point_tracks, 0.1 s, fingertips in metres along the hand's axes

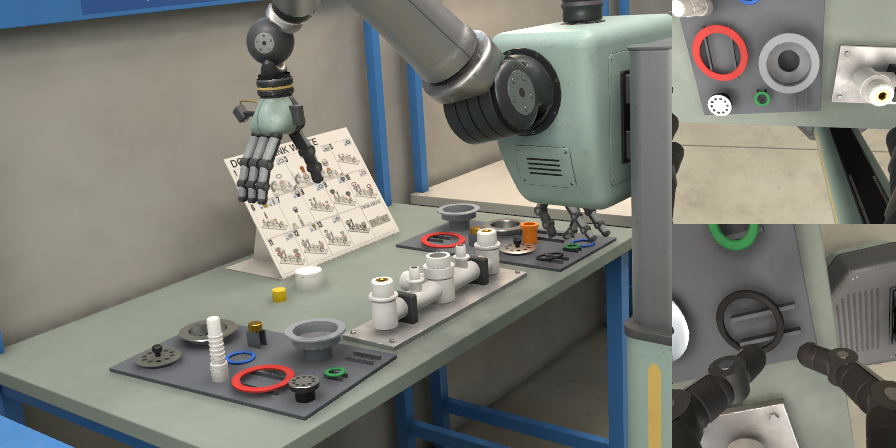R 476 16 2025, 9 96 25, 63 14 -76, 19, tips 0 -21 145, 23 99 132, 0 16 146, -23 99 132. L -84 -67 1580, 9 96 25, 68 -24 69, 126, tips 0 76 145, 23 -74 147, 0 -74 147, -23 -74 147. Base. Camera 641, -9 -96 -25
0: (557.2, 175.2, 1.995)
1: (551.4, 229.0, 2.040)
2: (566.3, 231.7, 2.010)
3 thumb: (0.000, -0.021, 0.145)
4 index: (0.023, 0.099, 0.132)
5 middle: (0.000, 0.016, 0.146)
6 ring: (-0.023, 0.099, 0.132)
10: (276.9, 110.7, 1.550)
11: (314.9, 173.5, 1.631)
12: (251.9, 192.3, 1.529)
13 thumb: (0.000, 0.076, 0.145)
14 index: (0.023, -0.074, 0.147)
15 middle: (0.000, -0.074, 0.147)
16 ring: (-0.023, -0.074, 0.147)
base: (0.000, 0.000, 0.000)

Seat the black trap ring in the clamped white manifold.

0: (557.2, 175.3, 1.995)
1: (552.6, 229.4, 2.038)
2: (565.2, 231.7, 2.013)
3 thumb: (0.000, -0.017, 0.144)
4 index: (0.023, 0.101, 0.130)
5 middle: (0.000, 0.011, 0.145)
6 ring: (-0.023, 0.101, 0.130)
10: (277.0, 110.9, 1.550)
11: (315.0, 173.7, 1.631)
12: (252.0, 192.5, 1.529)
